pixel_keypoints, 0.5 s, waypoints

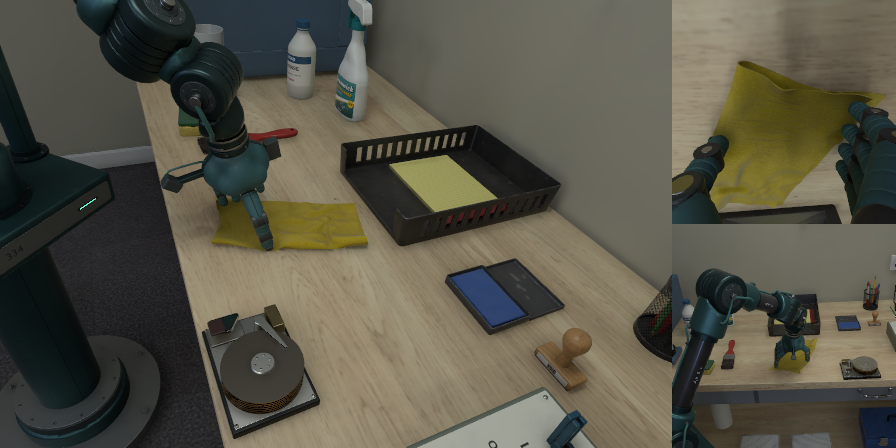R -139 -16 740, 9 66 74, -44 -64 62, 112, tips 0 -65 144, 35 67 147, 12 64 147, -12 64 147, -35 65 147. Camera 483, 9 -78 -62

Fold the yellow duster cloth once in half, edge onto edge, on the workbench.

R396400507430523503402446509t500493499i500500499m500501500r500501500l500502500
